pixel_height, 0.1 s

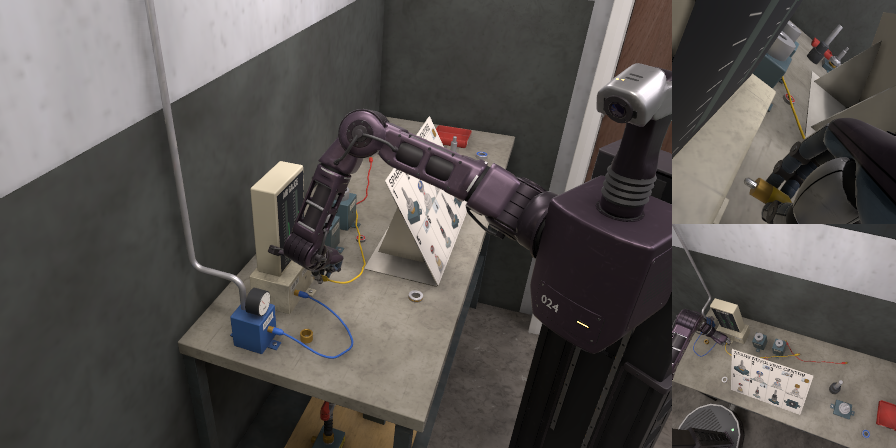R -28 819 1038, 0 99 14, 47 -12 87, 8, tips 12 29 104, 19 49 105, 4 51 105, -9 36 47, -18 35 43. Base. Camera 878, 0 54 84, 100 -1 0

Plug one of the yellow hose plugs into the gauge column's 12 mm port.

R321277055500500500492t504524489i498487494m500488494r500500500l501499501 B500500500
